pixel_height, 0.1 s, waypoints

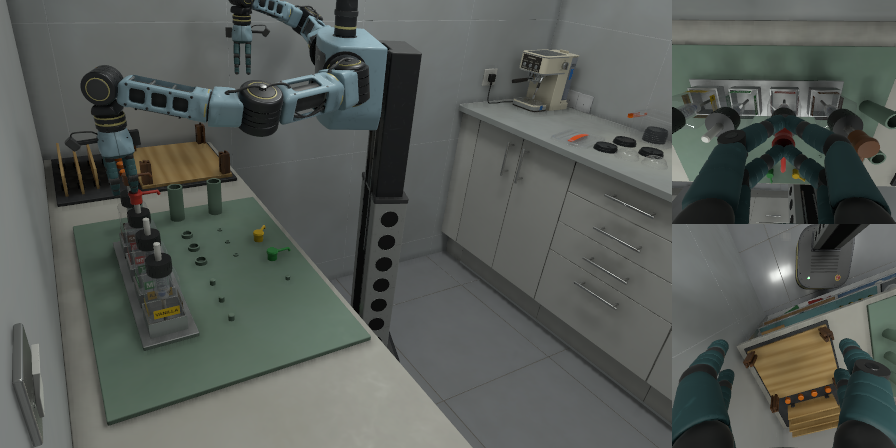R -292 388 1779, 0 100 0, 14 0 -99, 112, tips 19 -66 131, 19 66 131, -19 66 131, -19 -66 131. L -429 493 1010, 5 100 1, -47 2 88, 0, tips 18 7 131, 19 -6 131, -19 -6 130, -19 6 130. Base. Camera 736, 3 48 88, 100 -6 0

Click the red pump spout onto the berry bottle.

R242065348 L122180259500500500500t500498499i500504498m500504499r500496499 B500500500
